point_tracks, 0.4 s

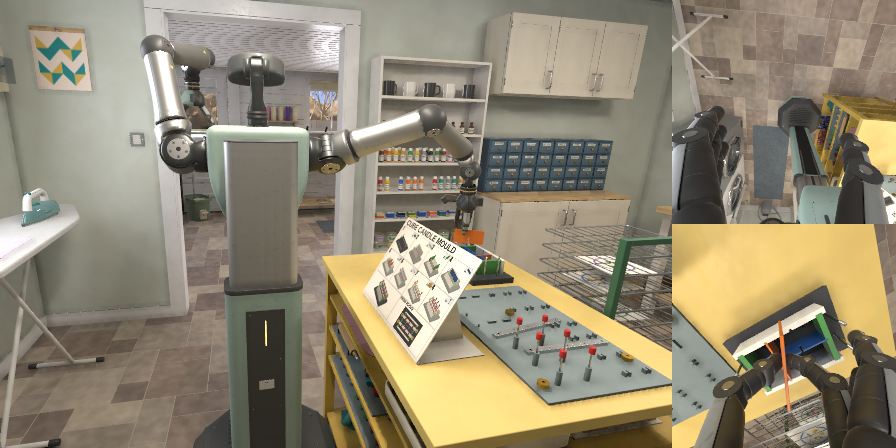R 499 24 1560, 0 95 32, 20 -31 93, 0, tips 0 -9 144, 23 78 145, 0 7 146, -23 87 142. L -578 -394 1641, -3 96 26, 97 -3 23, 126, tips 0 76 145, 23 -74 147, 0 -74 147, -23 -74 147. Base. Camera 1432, 3 -96 -26
0: (466.1, 199.4, 1.522)
1: (463.3, 230.0, 1.551)
2: (462.8, 228.3, 1.569)
3: (0.000, -0.009, 0.144)
4: (0.023, 0.078, 0.145)
5: (0.000, 0.007, 0.146)
6: (-0.023, 0.087, 0.142)
10: (192.0, 96.1, 1.610)
11: (212.5, 127.2, 1.659)
12: (174.9, 126.4, 1.624)
13: (0.000, 0.076, 0.145)
14: (0.023, -0.074, 0.147)
15: (0.000, -0.074, 0.147)
16: (-0.023, -0.074, 0.147)
base: (0.000, 0.000, 0.000)

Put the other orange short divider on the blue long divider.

0: (470.6, 202.3, 1.545)
1: (469.1, 232.2, 1.576)
2: (466.6, 230.4, 1.595)
3: (0.000, -0.001, 0.140)
5: (0.000, -0.007, 0.139)
6: (-0.023, 0.089, 0.140)
10: (192.0, 96.1, 1.609)
11: (212.5, 127.2, 1.658)
12: (174.9, 126.4, 1.624)
